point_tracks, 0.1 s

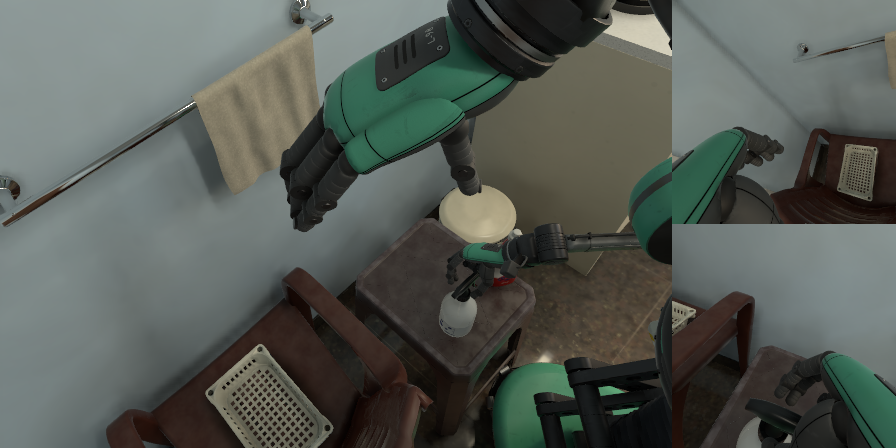R 283 136 987, -17 77 61, -67 -55 50, 40, tips 15 19 124, 24 74 125, 6 74 125, -10 40 65, -21 39 60. L 39 -29 330, 12 57 81, 99 -4 -12, 96, tips 15 12 123, 21 -106 124, 4 -106 125, -13 -107 122, -28 -104 102. Camera 1611, -12 -57 -81
0: (483.2, 244.1, 0.913)
1: (474.3, 293.0, 0.972)
2: (452.1, 276.2, 1.002)
3: (0.015, 0.019, 0.124)
4: (0.024, 0.074, 0.125)
5: (0.006, 0.074, 0.125)
6: (-0.010, 0.040, 0.065)
7: (-0.021, 0.039, 0.060)
10: (381.4, 36.5, 0.233)
11: (467.6, 180.5, 0.324)
12: (309.8, 188.1, 0.337)
13: (0.015, 0.012, 0.123)
14: (0.021, -0.106, 0.124)
15: (0.004, -0.106, 0.125)
16: (-0.013, -0.107, 0.122)
17: (-0.028, -0.104, 0.102)

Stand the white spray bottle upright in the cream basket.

0: (483.3, 244.6, 0.915)
1: (472.8, 292.3, 0.975)
2: (453.6, 277.8, 1.001)
3: (0.015, 0.023, 0.124)
4: (0.024, 0.069, 0.125)
5: (0.006, 0.070, 0.125)
6: (-0.010, 0.040, 0.066)
7: (-0.021, 0.039, 0.059)
10: (381.3, 36.3, 0.233)
11: (467.5, 180.2, 0.324)
12: (309.8, 187.9, 0.337)
